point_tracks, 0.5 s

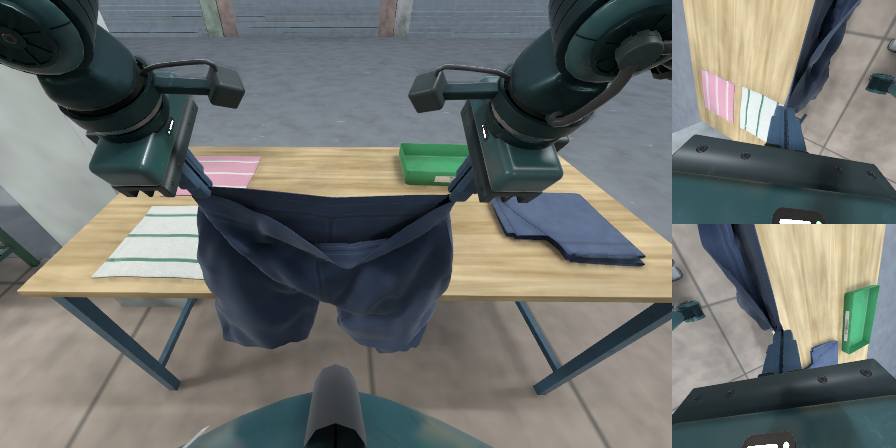R 158 -44 341, 0 37 93, 1 -93 37, 2. L -174 -49 343, 1 37 93, -1 93 -37, 2. Base. Head 0 42. Camera 1343, 0 -74 -67
0: (519.8, 120.0, 0.230)
1: (460.5, 196.3, 0.337)
2: (457.7, 181.2, 0.345)
10: (132.5, 114.4, 0.231)
11: (197.2, 192.3, 0.338)
12: (200.7, 177.1, 0.347)
base: (0.000, 0.000, 0.000)
head: (-0.001, 0.734)

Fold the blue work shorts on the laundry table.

0: (490.5, 169.0, 0.273)
1: (448.7, 232.4, 0.372)
2: (445.5, 218.0, 0.383)
10: (164.3, 164.5, 0.275)
11: (210.3, 227.2, 0.376)
12: (213.5, 214.9, 0.385)
